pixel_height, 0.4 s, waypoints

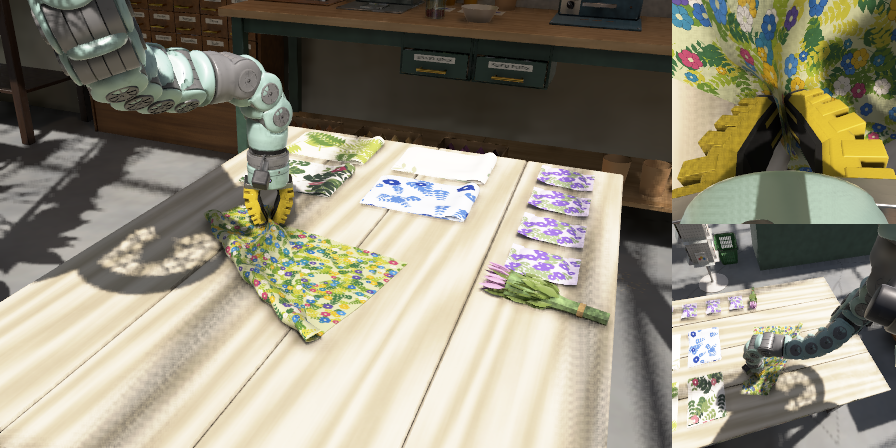R -107 492 1036, -1 100 1, -99 -1 -12, 3. Camera 513, 1 44 90, 100 -2 0

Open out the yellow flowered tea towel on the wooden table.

R268218016500500500502
